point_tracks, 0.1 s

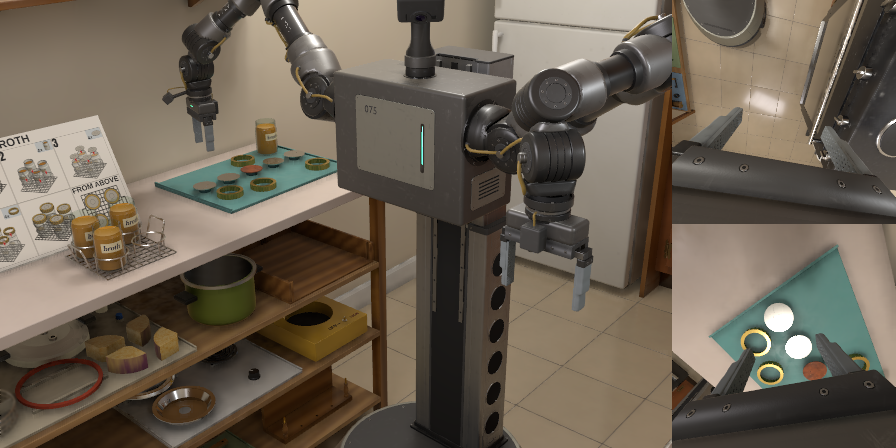R -363 -225 2223, 4 92 39, -46 -33 82, 85. L 308 96 1204, 4 92 39, 70 26 -66, 110. Base. Camera 801, -4 -92 -39
0: (198.9, 98.7, 2.176)
1: (209.8, 146.2, 2.180)
2: (197.2, 136.7, 2.266)
10: (546.6, 213.4, 1.157)
11: (580.4, 301.6, 1.161)
12: (504.5, 274.5, 1.248)
base: (0.000, 0.000, 0.000)

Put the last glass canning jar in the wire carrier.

0: (210.8, 93.6, 2.225)
1: (221.6, 140.0, 2.229)
2: (208.8, 130.9, 2.316)
10: (546.5, 213.5, 1.157)
11: (580.4, 301.8, 1.161)
12: (504.4, 274.7, 1.247)
